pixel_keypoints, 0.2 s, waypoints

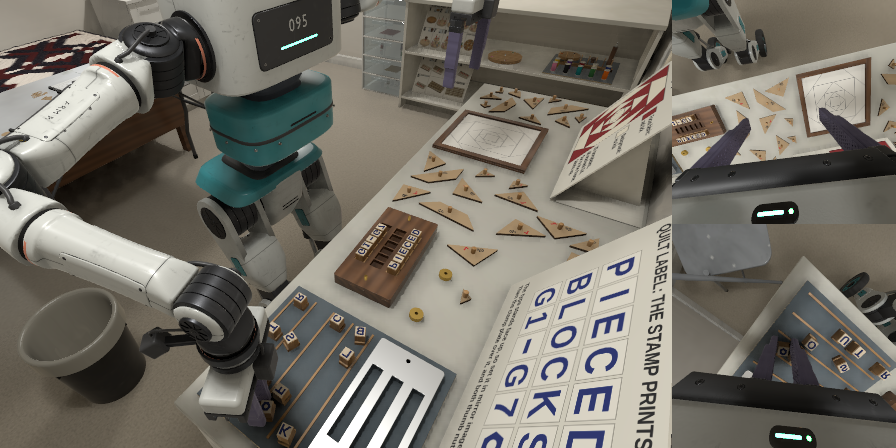R -114 272 563, 4 74 67, 8 -67 73, 24. L 299 -359 896, 4 74 67, 63 -54 56, 128. Base. Camera 1387, -4 -74 -67

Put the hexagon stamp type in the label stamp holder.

R406712501420786510425755492 L635189500 B500500500
